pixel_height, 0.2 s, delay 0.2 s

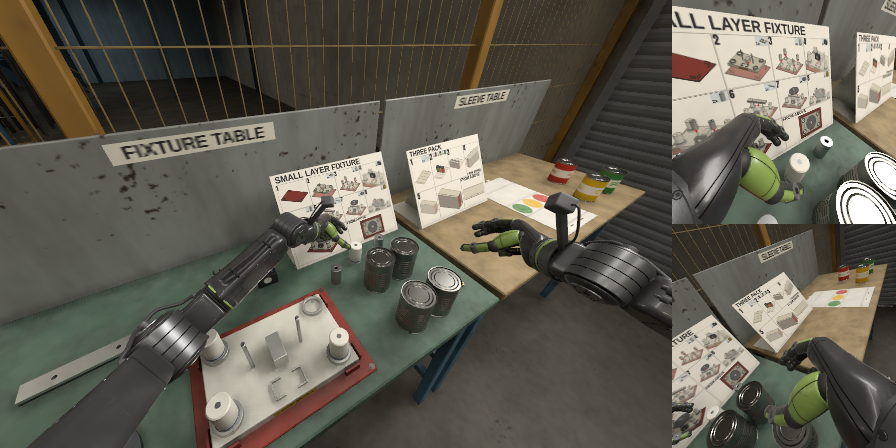R 302 343 409, -60 57 56, 68 -1 74, 60, tips 15 9 124, 24 85 125, 6 84 125, -10 40 66, -21 39 60. L 24 464 559, 70 71 12, 19 -1 -98, 63, tips 15 -8 125, 24 -85 126, 6 -86 125, -10 -40 66, -22 -39 59. Base. Camera 583, 0 60 80, 100 0 0

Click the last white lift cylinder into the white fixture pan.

R473237240500500500501t500500500i500500500m500501500r500500500l500500500 L346238098501501501501t500500500i500500500m500500500l500500500 B500500500
